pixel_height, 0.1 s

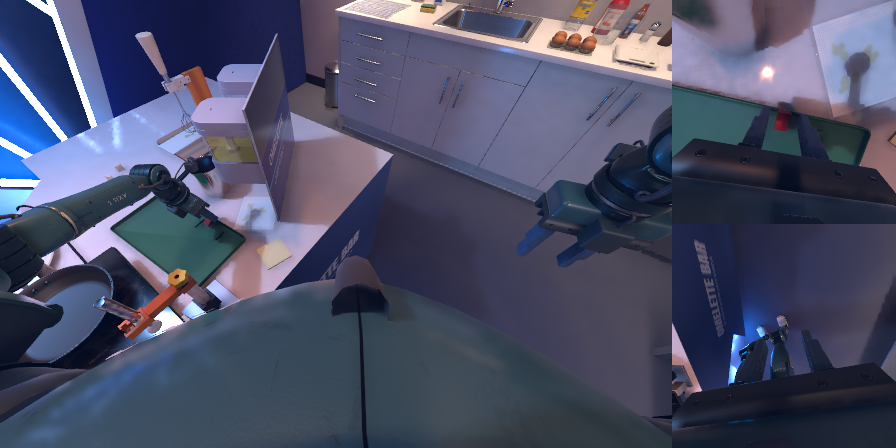R 326 338 190, 0 100 0, 94 0 -34, 48. L -392 594 467, 14 96 24, 85 0 -52, 39. Base. Head 4 54. Camera 631, 0 81 59, 100 0 0

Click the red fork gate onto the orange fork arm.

R544252293 L208215030500500500500 B500500500
